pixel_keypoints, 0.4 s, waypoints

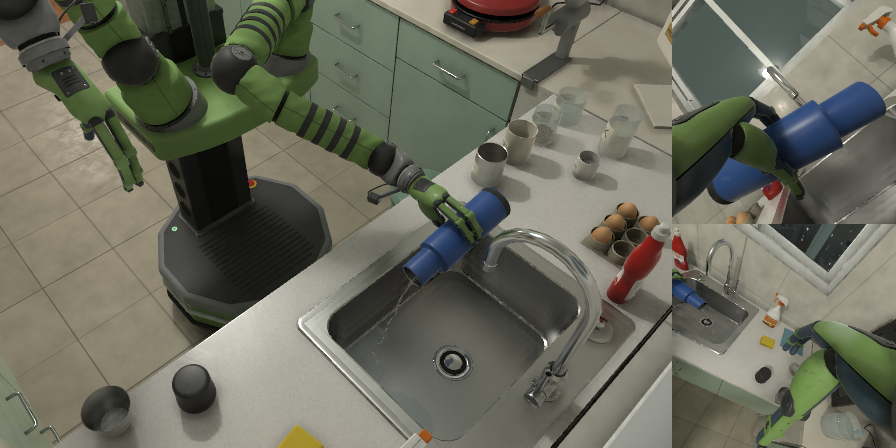R -342 -102 867, -1 65 76, 67 57 -48, 118, tips 15 -28 141, 23 110 144, 6 110 144. L 260 32 1194, 61 79 11, -28 9 95, 77, tips 15 4 146, 23 -87 144, 6 -88 144. Camera 1046, 1 -65 -76

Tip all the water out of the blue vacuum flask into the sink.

R249300500253365500297434500 L586455494616518490632519501t501472503i498528495m500515496
